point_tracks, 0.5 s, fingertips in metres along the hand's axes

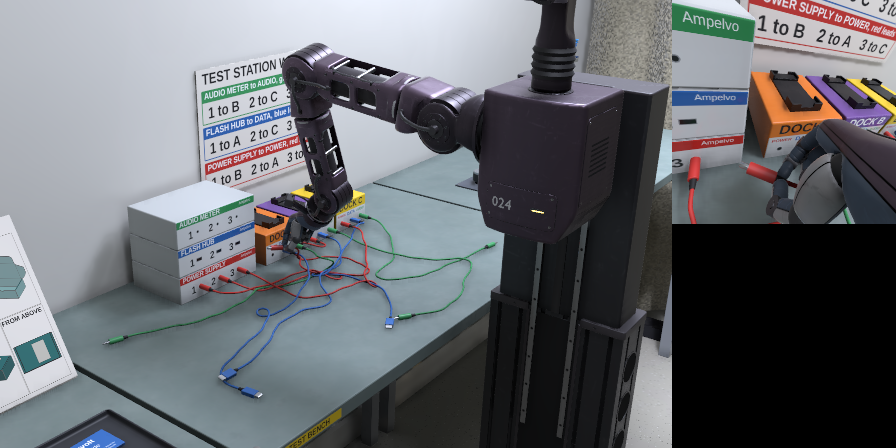R -110 57 1842, -43 87 24, -20 -35 92, 0, tips 15 30 90, 16 44 92, 5 38 53, -9 36 48, -18 35 43. Base. Camera 1642, 1 -93 -37
0: (307.2, 200.4, 1.813)
1: (284.5, 250.9, 1.832)
2: (283.2, 247.5, 1.851)
3 thumb: (0.015, 0.030, 0.090)
4 index: (0.016, 0.044, 0.092)
5 middle: (0.005, 0.038, 0.053)
6 ring: (-0.009, 0.036, 0.048)
7 little: (-0.018, 0.035, 0.043)
base: (0.000, 0.000, 0.000)

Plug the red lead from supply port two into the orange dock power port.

0: (315.4, 201.8, 1.797)
1: (291.6, 249.8, 1.834)
2: (293.6, 246.4, 1.852)
3 thumb: (0.015, 0.034, 0.088)
4 index: (0.017, 0.040, 0.090)
